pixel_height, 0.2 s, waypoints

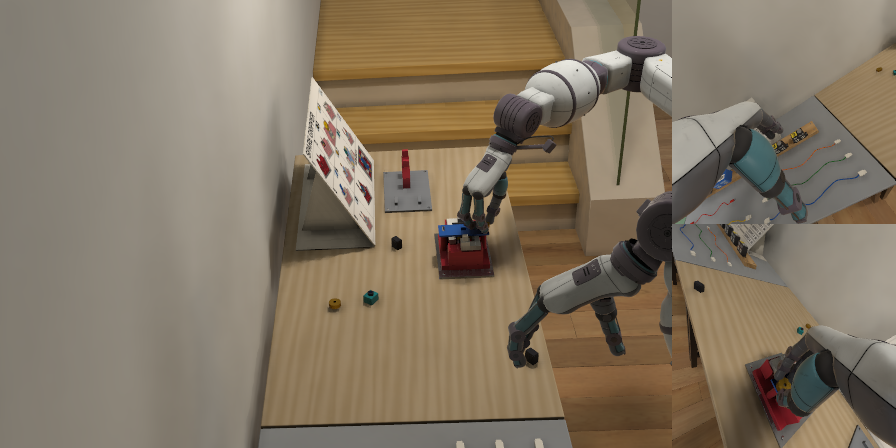R 261 1163 1765, 0 100 0, -81 0 -59, 13, tips 17 38 152, 34 70 154, 8 74 154. L 279 907 1030, 0 100 0, 100 0 -2, 119, tips 21 14 152, 30 -130 154, 6 -130 154. Base. Camera 1257, -4 54 84, 100 7 0

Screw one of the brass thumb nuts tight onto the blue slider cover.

R483220095500505500487t511531488i497487495m501485493 L566347350 B500500500
